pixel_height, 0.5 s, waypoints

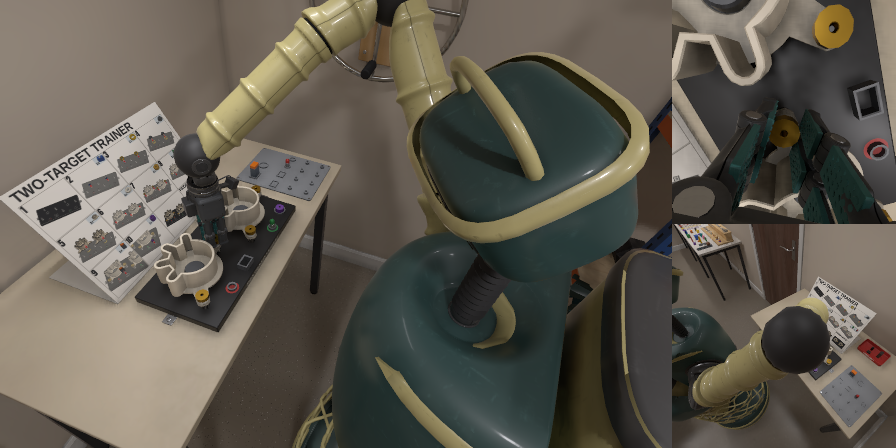R -238 658 593, 0 100 -1, 56 -1 -83, 24. Base. Camera 737, 7 70 71, 100 -9 0

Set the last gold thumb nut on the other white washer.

R213235079501505500476 B500500500
